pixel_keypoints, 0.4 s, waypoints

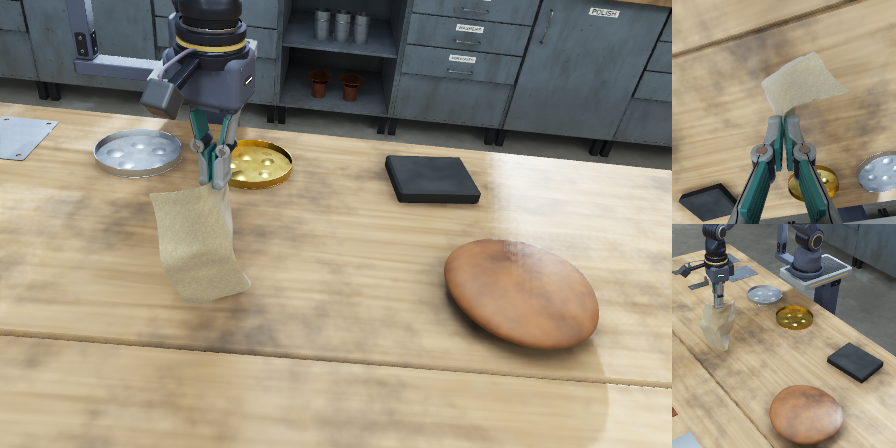R -129 -56 591, -11 80 59, -97 -22 13, 2. Camera 499, 11 -80 -59

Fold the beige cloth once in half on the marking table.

R376267509375426512360419509
